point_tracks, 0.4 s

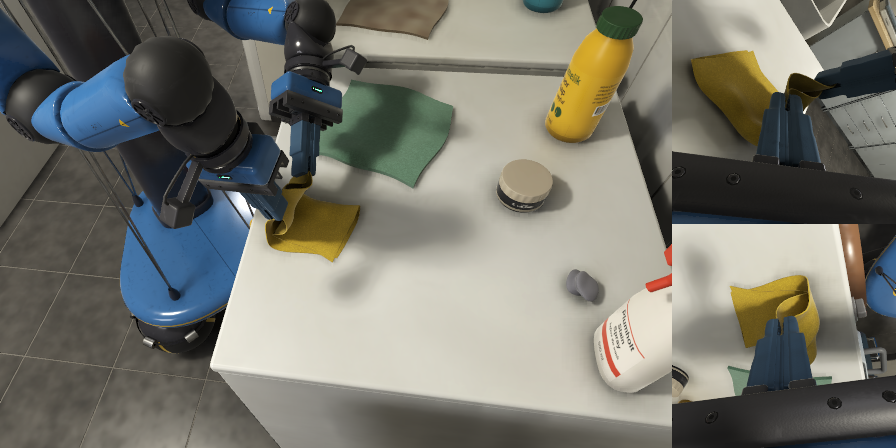R -81 -23 595, 30 47 83, -91 -12 40, 3. L -45 -79 643, -3 98 -18, -79 -13 -59, 2. Camera 554, -5 -57 -82
0: (226.5, 150.0, 0.495)
1: (280.4, 206.5, 0.591)
2: (265.2, 204.6, 0.600)
10: (306.5, 87.0, 0.665)
11: (296.0, 165.2, 0.637)
12: (309.3, 168.5, 0.650)

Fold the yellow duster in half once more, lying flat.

0: (237.2, 156.0, 0.496)
1: (287.3, 211.5, 0.592)
2: (270.3, 209.0, 0.602)
10: (312.2, 88.4, 0.659)
11: (302.6, 169.4, 0.639)
12: (313.5, 172.0, 0.652)
